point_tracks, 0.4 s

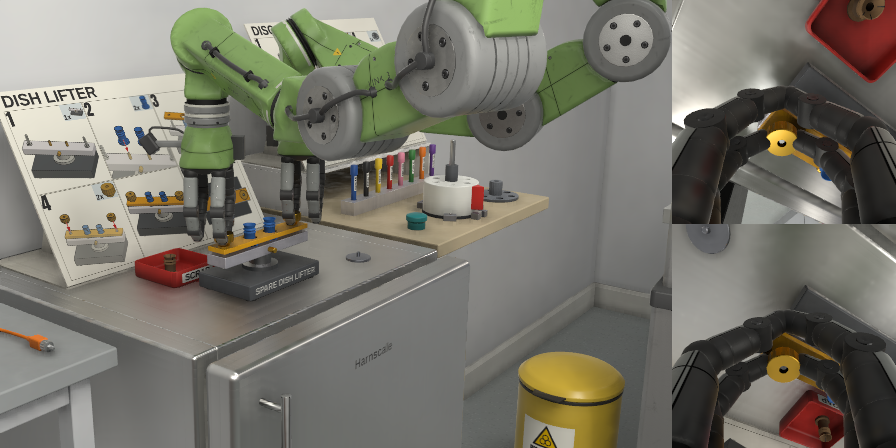R -48 -14 1306, 0 96 26, -10 26 -96, 0, tips 18 -2 144, 18 4 145, -18 13 146, -18 -16 146. L -171 12 1200, -1 96 27, 5 -26 96, 0, tips 18 4 145, 18 -3 145, -18 -16 145, -18 13 145. Base. Camera 422, 1 -96 -27
0: (301.9, 133.7, 1.275)
1: (303.8, 212.0, 1.316)
2: (302.0, 215.4, 1.297)
3: (0.018, -0.002, 0.144)
4: (0.018, 0.004, 0.145)
5: (-0.018, 0.013, 0.146)
6: (-0.018, -0.016, 0.146)
10: (207.2, 144.9, 1.168)
11: (211.2, 229.6, 1.209)
12: (208.5, 233.6, 1.190)
13: (0.018, 0.004, 0.145)
14: (0.018, -0.003, 0.145)
15: (-0.018, -0.016, 0.145)
16: (-0.018, 0.013, 0.145)
base: (0.000, 0.000, 0.000)

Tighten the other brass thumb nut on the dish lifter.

0: (302.0, 133.1, 1.272)
1: (304.6, 211.4, 1.314)
2: (301.3, 214.8, 1.295)
3: (0.018, 0.025, 0.126)
4: (0.018, -0.035, 0.113)
5: (-0.018, -0.030, 0.116)
6: (-0.018, 0.026, 0.117)
10: (207.1, 144.5, 1.168)
11: (211.2, 229.2, 1.209)
12: (208.6, 233.2, 1.190)
13: (0.018, -0.023, 0.126)
14: (0.018, 0.035, 0.113)
15: (-0.018, 0.024, 0.119)
16: (-0.018, -0.028, 0.117)
